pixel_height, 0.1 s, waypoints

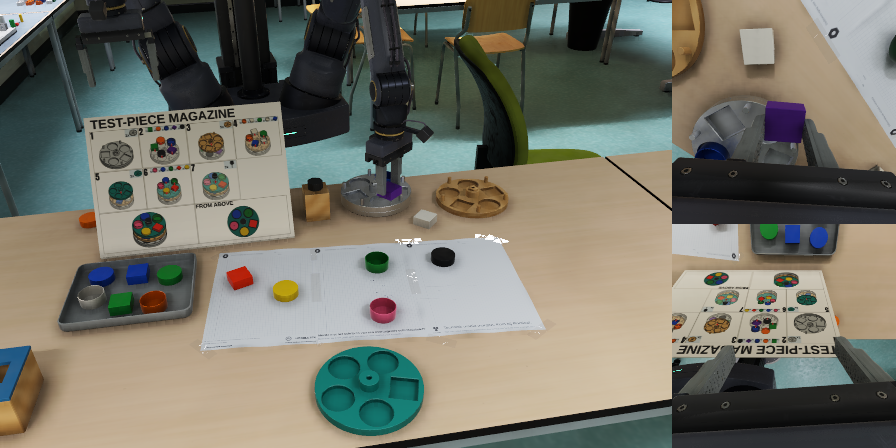R -429 355 1132, 0 100 0, -97 0 -24, 110. L 98 632 1166, 0 100 0, -66 0 -75, 40. Base. Camera 722, -2 53 85, 100 3 0

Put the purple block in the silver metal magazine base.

R123076367500500500500 L392178089500474500497
